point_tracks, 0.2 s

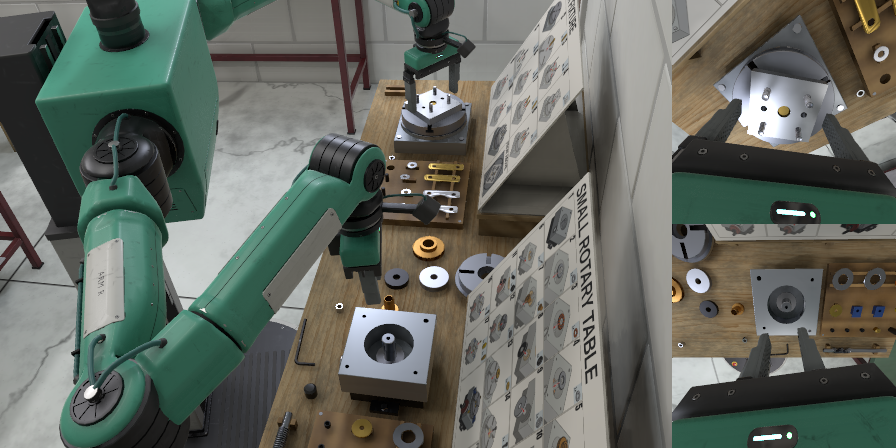R 51 84 951, 18 73 66, -5 68 -74, 34. L 210 -276 1472, 12 73 67, -84 44 -33, 102. Base. Camera 906, -12 -73 -67
0: (358.0, 220.4, 0.872)
1: (371.9, 269.3, 0.971)
2: (371.5, 298.0, 0.931)
10: (430.8, 45.0, 1.392)
11: (409.4, 106.0, 1.452)
12: (454.0, 85.0, 1.493)
base: (0.000, 0.000, 0.000)

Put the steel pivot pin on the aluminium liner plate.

0: (364.2, 205.5, 0.897)
1: (384.2, 256.9, 0.989)
2: (381.1, 279.9, 0.957)
10: (428.0, 28.9, 1.379)
11: (406.6, 91.2, 1.439)
12: (451.7, 70.3, 1.480)
